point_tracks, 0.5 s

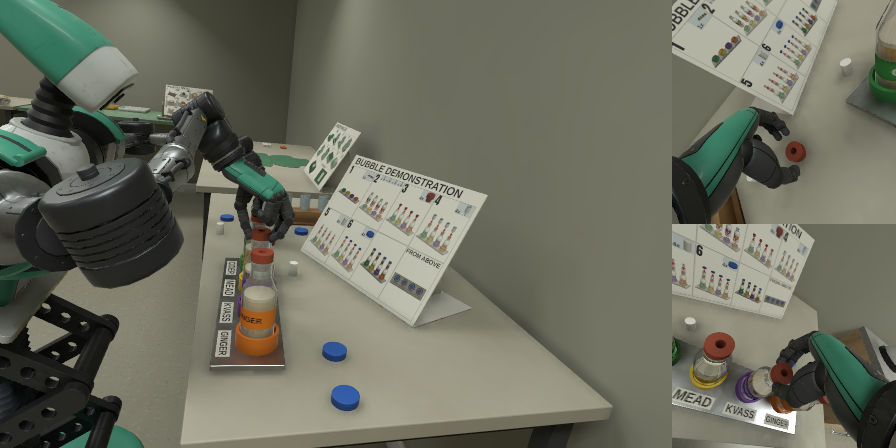R -132 16 765, -10 94 32, 99 7 9, 25, tips 14 27 124, 24 66 125, 6 66 124, -10 43 56, -22 42 51. L -177 2 1172, -12 95 30, -99 -15 7, 49, tips 15 -15 124, 24 -78 125, 6 -79 125, -10 -40 66, -21 -39 59. Base. Camera 1231, 12 -95 -30
0: (263.5, 165.5, 0.727)
1: (247.7, 231.3, 0.763)
2: (273.0, 233.1, 0.767)
3: (0.014, 0.027, 0.124)
4: (0.024, 0.066, 0.125)
5: (0.006, 0.066, 0.124)
6: (-0.010, 0.043, 0.056)
7: (-0.022, 0.042, 0.051)
10: (273.2, 180.7, 1.136)
11: (257.4, 222.0, 1.174)
12: (282.2, 225.7, 1.170)
13: (0.015, -0.015, 0.124)
14: (0.024, -0.078, 0.125)
15: (0.006, -0.079, 0.125)
16: (-0.010, -0.040, 0.066)
17: (-0.021, -0.039, 0.059)
base: (0.000, 0.000, 0.000)

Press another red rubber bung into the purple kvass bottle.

0: (264.6, 167.8, 0.730)
1: (251.4, 233.6, 0.765)
2: (268.2, 235.1, 0.767)
3: (0.019, 0.064, 0.108)
4: (0.022, 0.048, 0.119)
5: (0.006, 0.051, 0.118)
7: (-0.021, 0.041, 0.052)
10: (274.1, 181.2, 1.137)
11: (258.2, 222.4, 1.175)
12: (282.9, 226.1, 1.170)
14: (0.024, -0.079, 0.125)
17: (-0.021, -0.039, 0.060)
